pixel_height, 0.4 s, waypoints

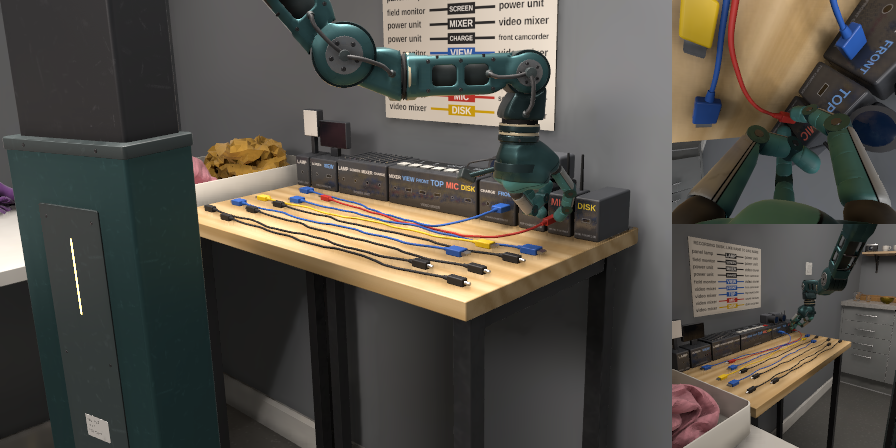R 322 313 1168, 41 82 39, 60 -57 56, 26, tips 0 29 104, 15 9 153, -16 9 153. Base. Camera 355, -1 26 97, 100 5 0

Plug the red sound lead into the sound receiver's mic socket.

R542217039501500499501t500501502i500500500m500500500 B500500500
